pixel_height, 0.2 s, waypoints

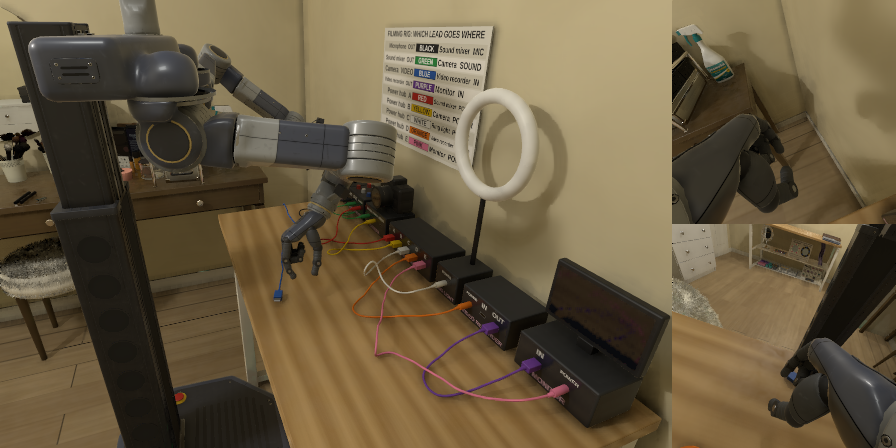R -71 491 792, 12 92 -37, -95 0 -31, 20, tips 15 22 125, 15 71 125, 6 44 74, -10 40 66, -22 39 60. L -110 465 1475, 30 95 12, 38 0 -93, 9, tips 17 -30 107, 17 -65 108, 7 -43 74, -10 -40 66, -21 -39 60. Base. Camera 567, 0 43 91, 100 0 0

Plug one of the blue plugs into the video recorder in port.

R288273064500521500499t500500499i500500500m500500499r500500500l500500500 L305168102500500499501t500500499i500500500m500500500l500500500 B500500500
